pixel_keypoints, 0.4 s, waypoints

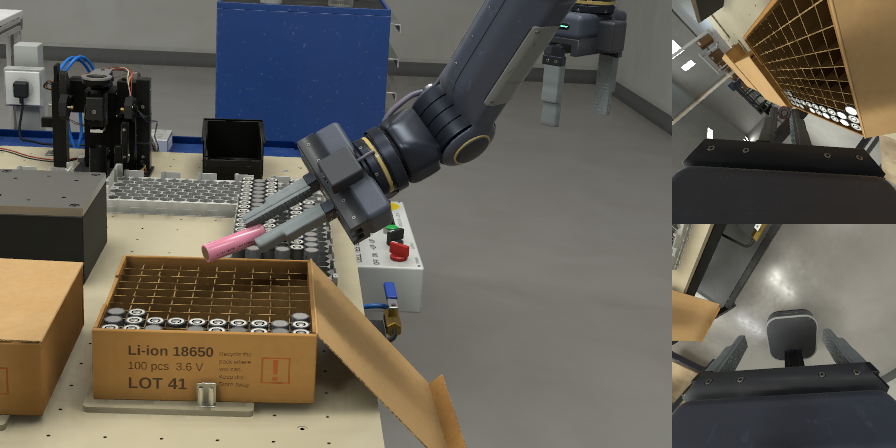R 298 -141 1328, -5 95 30, 68 -19 71, 110. L -74 5 1076, -87 49 -9, 49 80 -35, 17. Camera 480, 5 -95 -30

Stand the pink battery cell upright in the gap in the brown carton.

R750183500710338500765320500 L513394484423513489412489474
